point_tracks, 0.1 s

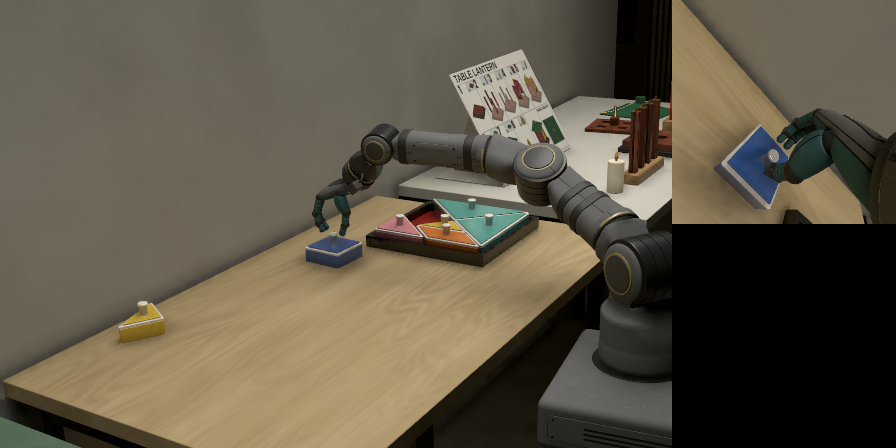R -7 9 1990, 2 93 37, -83 -20 53, 32, tips 12 17 104, 18 61 105, 3 62 105. Base. Camera 1497, -4 -95 -31
0: (330.6, 169.9, 1.945)
1: (342.5, 230.0, 1.977)
2: (321.0, 224.7, 2.004)
3: (0.012, 0.017, 0.104)
4: (0.018, 0.061, 0.105)
5: (0.003, 0.062, 0.105)
base: (0.000, 0.000, 0.000)

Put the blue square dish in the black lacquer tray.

0: (331.0, 175.1, 1.949)
1: (342.9, 235.0, 1.981)
2: (321.3, 229.6, 2.008)
3: (0.013, 0.017, 0.104)
4: (0.018, 0.060, 0.105)
